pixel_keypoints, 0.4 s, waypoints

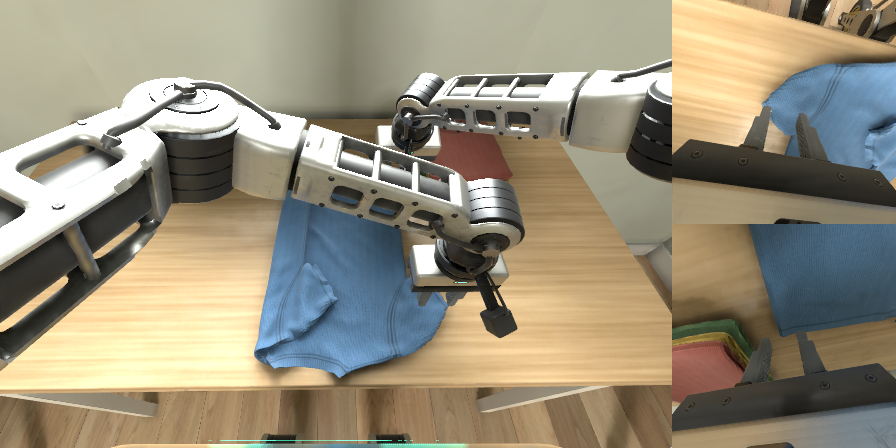R 129 -116 659, 0 32 95, -100 0 0, 34. L 157 114 483, 3 58 81, -100 2 2, 34. Base. Head 0 54. Camera 1325, 0 -58 -81

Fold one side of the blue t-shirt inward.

R569371519570420516544419516 L642559515597612511631612513 B500500500
